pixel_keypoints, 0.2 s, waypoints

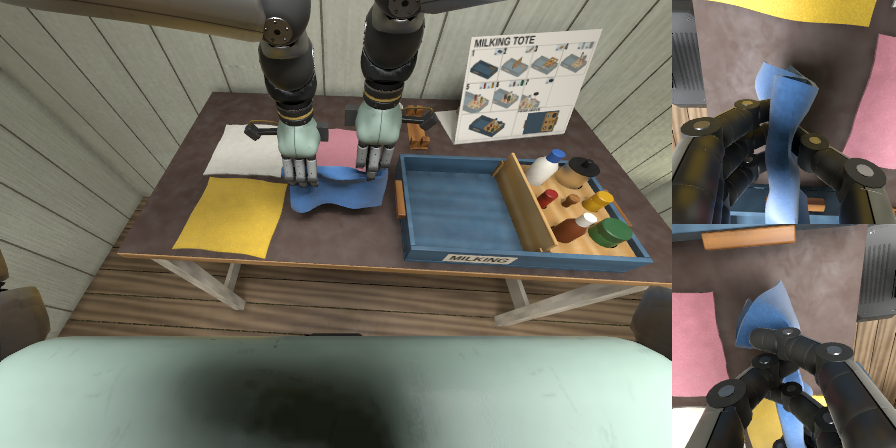R 72 -121 501, 0 53 85, -6 85 -53, 0, tips 0 4 143, 23 -15 139, 0 16 152, -23 -15 139. L -67 -108 528, 0 52 85, 6 -85 52, 4, tips 0 9 143, 23 -8 145, 0 -13 147, -23 -8 145. Base. Head 0 58. Camera 1366, 0 -53 -85

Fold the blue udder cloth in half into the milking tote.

R542320506533396505533405505t500522482i500500500m500466484r500500500 L462342510470411504468419510t500495498i500500499m500505498r500501500 B500500500
